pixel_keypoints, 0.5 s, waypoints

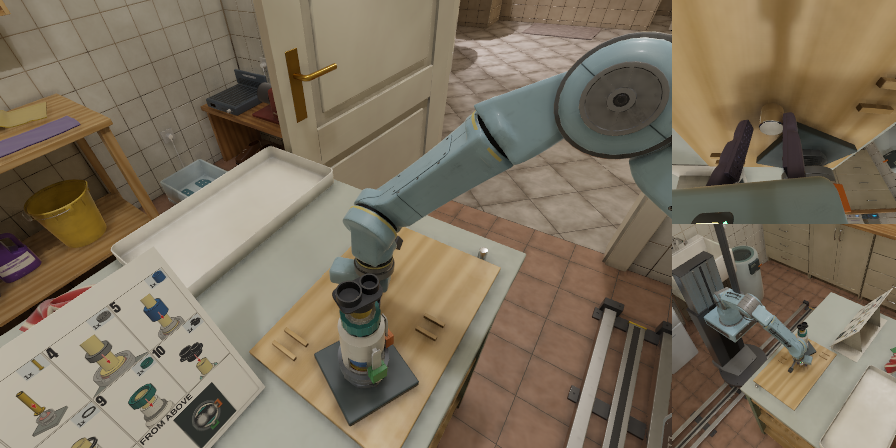R 71 151 661, 5 82 57, 95 14 -28, 36. Camera 603, -9 -73 -68

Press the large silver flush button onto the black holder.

R538543499531614492542618508
